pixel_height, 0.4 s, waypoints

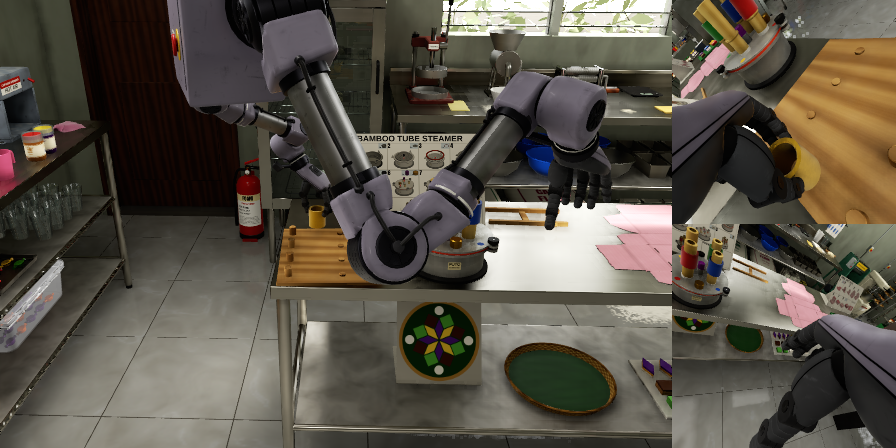R 375 392 888, 0 100 0, 60 0 80, 96, tips 15 -12 123, 26 105 124, 5 106 125, -16 106 122, -40 102 103. L -56 715 1615, -1 100 0, -93 -1 37, 41, tips 15 -19 124, 23 -75 125, 5 -76 125, -11 -40 62, -27 -37 56. Base. Camera 806, 0 43 90, 100 0 0

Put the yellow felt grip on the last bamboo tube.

R561210413t500500500i500500500r500500500 L332191160499504500485t501489498i500506499m500508498r500500496l500500497 B500500500
